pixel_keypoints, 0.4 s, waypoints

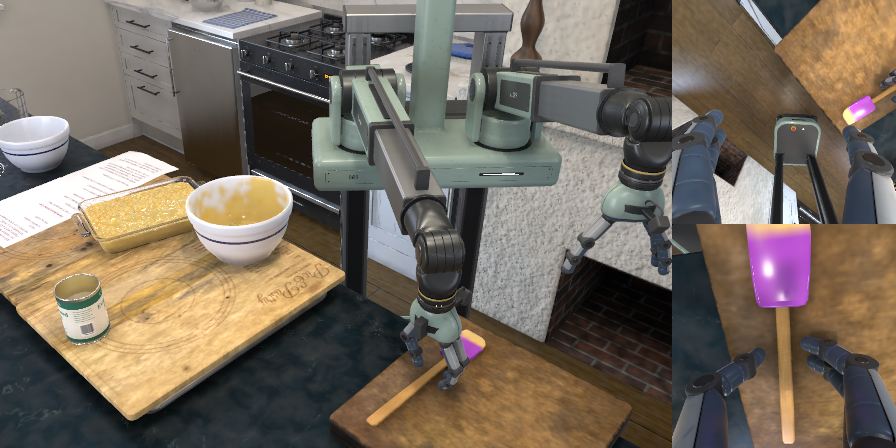R 162 243 1059, 4 83 56, 70 37 -60, 41, tips 0 -29 145, 12 26 146, -12 33 146. L 444 63 996, 0 85 52, -100 2 -4, 126, tips 0 75 145, 12 -74 147, -12 -74 147. Camera 805, 0 -85 -52

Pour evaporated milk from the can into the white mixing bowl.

R593601483577671483603696486t500502501i500499500m500493500 L795460500
